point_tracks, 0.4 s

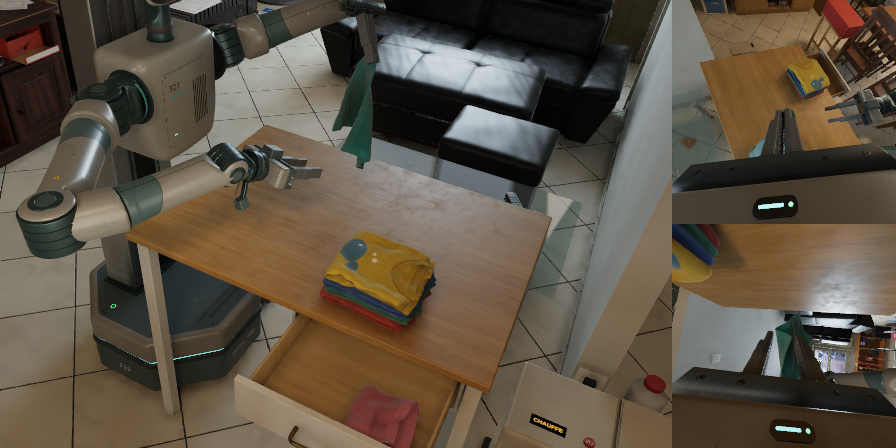R -64 -131 1424, 61 -5 79, -71 -47 52, 40. L 88 -403 1476, 18 98 -1, -66 11 -74, 4. Base. Camera 1728, 7 -78 -62
0: (272.9, 165.8, 1.329)
1: (316.9, 172.7, 1.409)
2: (299.3, 161.8, 1.440)
10: (362.2, 9.5, 1.478)
11: (368.2, 57.2, 1.468)
12: (374.3, 58.0, 1.485)
base: (0.000, 0.000, 0.000)

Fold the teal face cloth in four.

10: (361.6, 14.5, 1.503)
11: (366.1, 58.2, 1.473)
12: (374.9, 59.1, 1.486)
